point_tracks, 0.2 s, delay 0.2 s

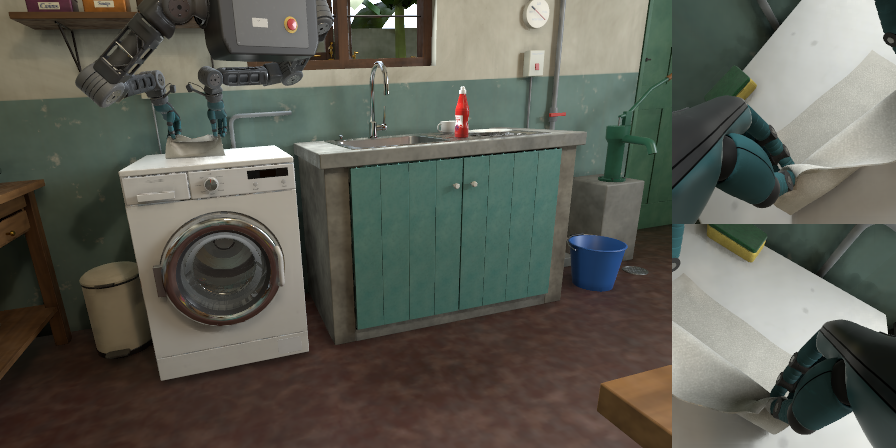R -484 -359 1652, 4 100 3, -4 -3 100, 0, tips 16 43 123, 21 56 125, 4 53 124, -13 50 122. L -656 -351 1655, 5 100 3, -14 4 -99, 0, tips 16 -48 121, 21 -61 125, 4 -57 124, -12 -54 122. Base. Camera 1023, -5 -96 -28
0: (213.4, 104.0, 1.648)
1: (214.3, 133.5, 1.642)
2: (215.5, 134.4, 1.662)
3: (0.016, 0.043, 0.123)
4: (0.021, 0.056, 0.125)
5: (0.004, 0.053, 0.124)
6: (-0.013, 0.050, 0.122)
10: (170.7, 106.1, 1.651)
11: (171.2, 135.6, 1.645)
12: (173.8, 136.5, 1.665)
13: (0.016, -0.048, 0.121)
14: (0.021, -0.061, 0.125)
15: (0.004, -0.057, 0.124)
16: (-0.012, -0.054, 0.122)
base: (0.000, 0.000, 0.000)

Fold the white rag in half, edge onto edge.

0: (216.0, 105.3, 1.666)
1: (214.4, 134.0, 1.654)
2: (216.6, 135.2, 1.673)
3: (0.018, 0.060, 0.115)
4: (0.020, 0.042, 0.120)
5: (0.005, 0.049, 0.122)
10: (171.3, 107.5, 1.669)
11: (173.2, 136.1, 1.655)
12: (174.8, 137.3, 1.675)
13: (0.018, -0.059, 0.116)
14: (0.020, -0.049, 0.121)
15: (0.004, -0.053, 0.122)
